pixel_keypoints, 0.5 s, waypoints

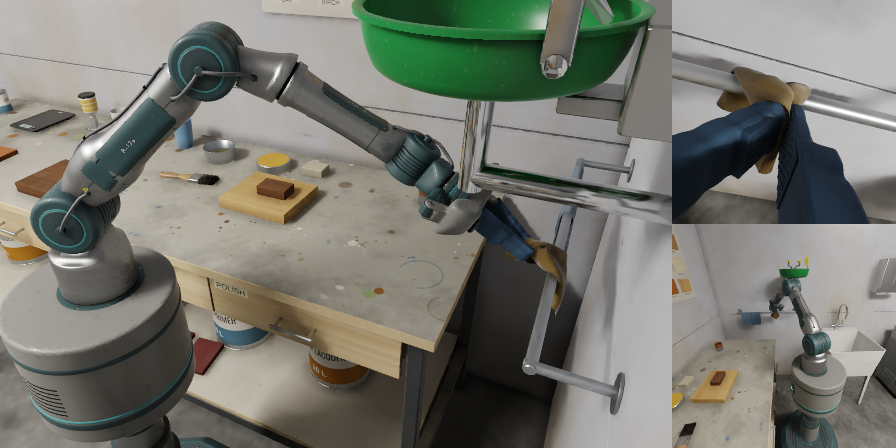R 322 45 886, 76 65 -8, -49 48 -73, 3. Camera 1668, -2 -84 -53

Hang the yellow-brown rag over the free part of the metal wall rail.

R634507525686572528683581532
